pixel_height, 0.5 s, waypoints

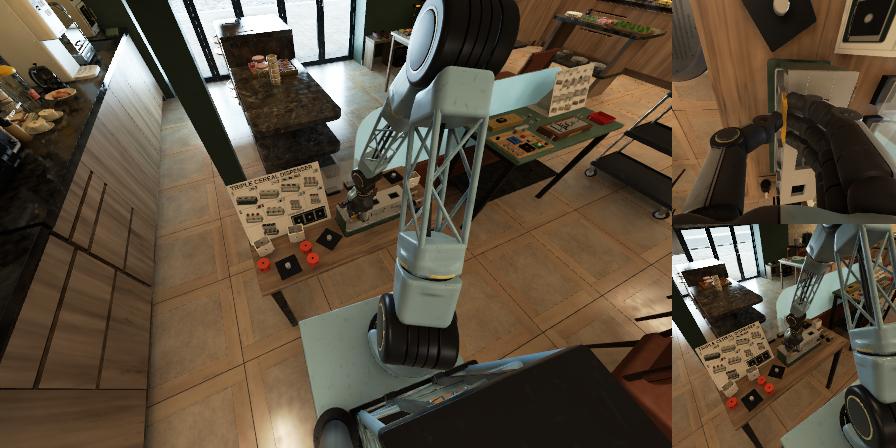R 102 801 650, -2 99 16, -40 -16 90, 0, tips 0 -12 175, 30 10 177, 0 11 178, -30 11 177. Base. Camera 938, 0 80 60, 100 0 0

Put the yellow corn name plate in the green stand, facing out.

R357213135489500503500t500521490i500487494m500486494r500490496 B500500500
